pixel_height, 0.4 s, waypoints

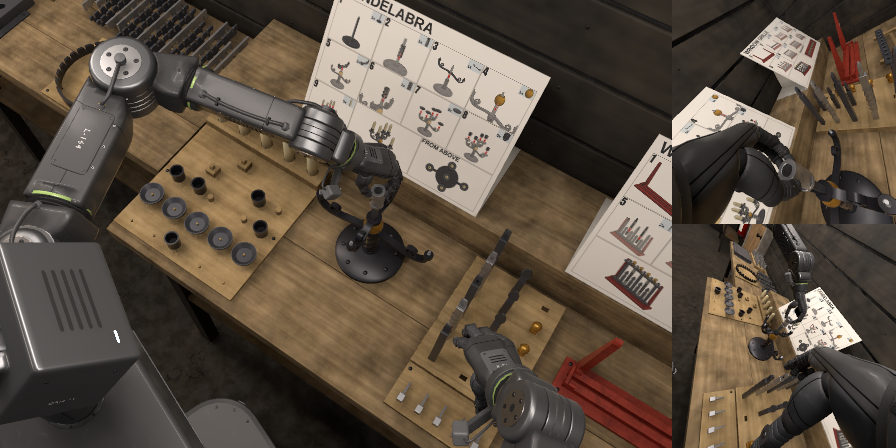R 190 866 220, 0 100 0, -18 0 98, 81, tips 13 -10 103, 18 89 104, 3 89 105, -11 90 102, -24 88 86. L 80 952 562, 4 100 0, -98 4 -18, 18, tips 13 -23 104, 20 -54 106, 6 -53 105, -8 -36 47, -18 -35 43. Base. Camera 1190, 1 89 46, 100 -1 0

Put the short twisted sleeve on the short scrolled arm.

R469373324 L377192227500500500485t502487496i499509497m500504498r500501501l501501501 B500500500
